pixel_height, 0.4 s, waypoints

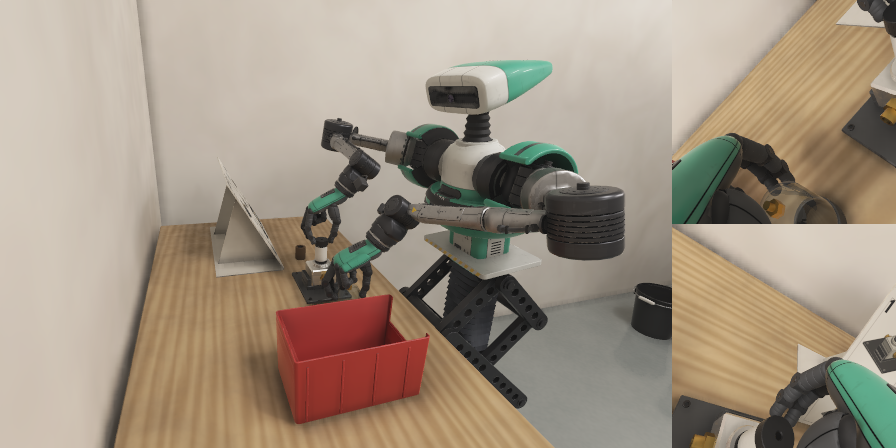R -24 371 946, 0 100 0, -100 0 -5, 29, tips 14 22 124, 24 66 126, 6 67 126, -10 43 56, -22 42 51. L 44 430 770, 1 100 0, 100 -1 8, 47, tips 16 -13 124, 24 -75 126, 6 -76 125, -10 -43 56, -22 -42 51. Base. Camera 511, 1 33 94, 100 -4 0

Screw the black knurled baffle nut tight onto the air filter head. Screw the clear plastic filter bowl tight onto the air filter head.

R318236144500499500499t500499500i500501500m500501500r500500500l500500500 L347292080500500500486t501481497i499509499m501511498r500501500l501501500 B500500500
